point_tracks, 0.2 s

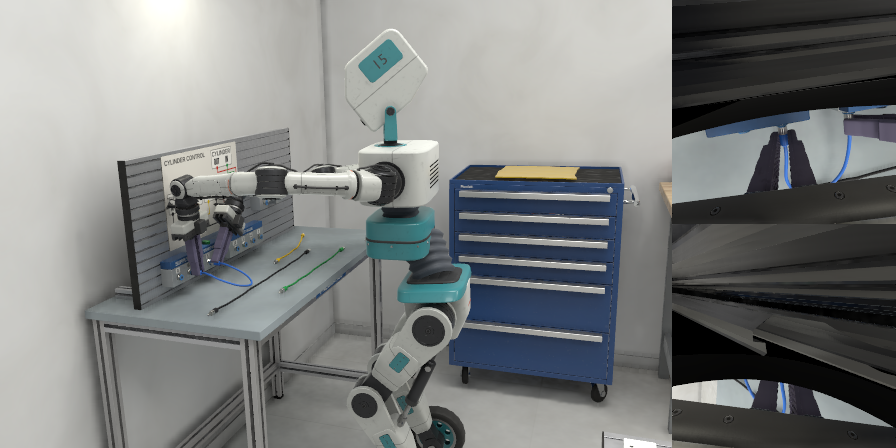R -373 114 2047, -20 88 -42, 30 47 83, 13. L -413 136 1943, 8 93 35, 36 -36 86, 13. Base. Camera 621, -4 -97 -22
0: (226.7, 225.6, 2.098)
1: (213.9, 257.2, 2.033)
2: (218.6, 261.6, 2.061)
10: (190.5, 231.2, 1.901)
11: (199.8, 266.2, 1.957)
12: (193.8, 270.8, 1.929)
base: (0.000, 0.000, 0.000)

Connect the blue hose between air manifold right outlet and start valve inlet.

0: (225.3, 225.6, 2.100)
1: (212.5, 257.9, 2.042)
2: (215.4, 260.5, 2.059)
10: (190.5, 231.2, 1.902)
11: (198.9, 267.0, 1.953)
12: (195.2, 269.9, 1.936)
